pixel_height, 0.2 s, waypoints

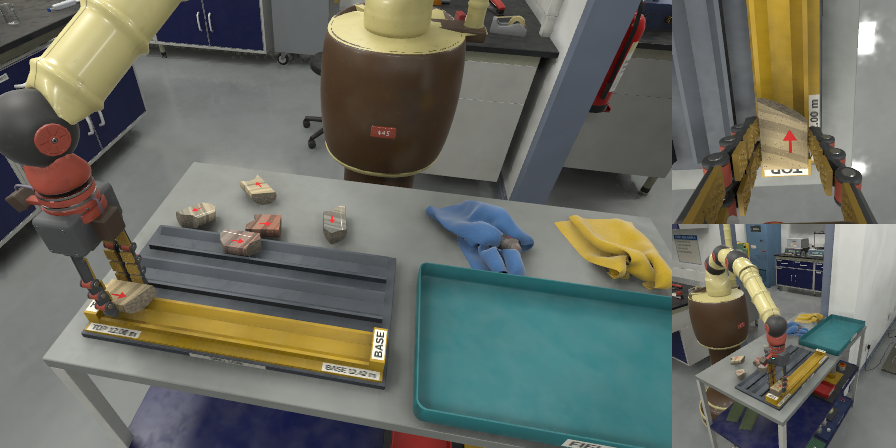R -318 508 403, 1 100 1, -17 1 -98, 47. Base. Camera 583, 2 67 74, 100 -3 0

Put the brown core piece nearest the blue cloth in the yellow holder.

R121297057500499501491 B500500500
